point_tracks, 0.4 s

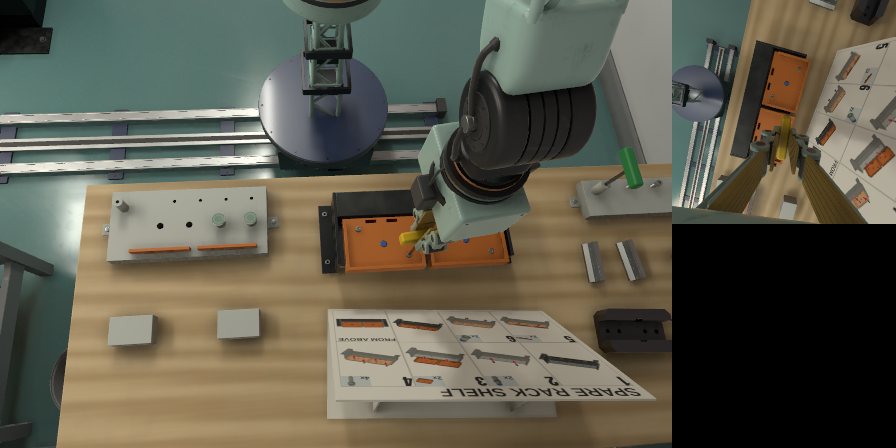R 142 15 712, -6 32 94, 19 93 -31, 17. Base. Camera 871, 6 -32 -94
0: (447.5, 205.3, 0.599)
1: (422.2, 221.8, 0.718)
2: (428.1, 243.7, 0.706)
base: (0.000, 0.000, 0.000)

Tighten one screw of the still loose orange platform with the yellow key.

0: (446.6, 205.4, 0.599)
1: (419.4, 228.9, 0.714)
2: (429.5, 236.8, 0.710)
